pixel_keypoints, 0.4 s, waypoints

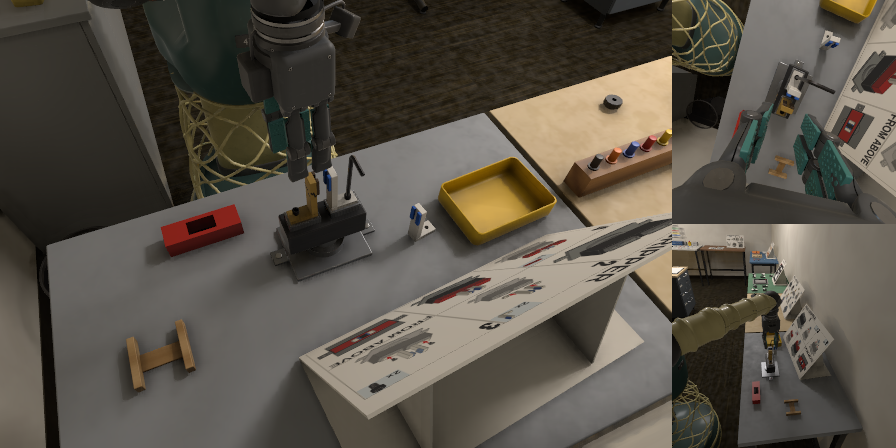R -42 -88 538, 0 58 81, 48 72 -51, 40. Camera 601, 0 -58 -81

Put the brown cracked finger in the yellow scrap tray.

R454299561453394550470445550
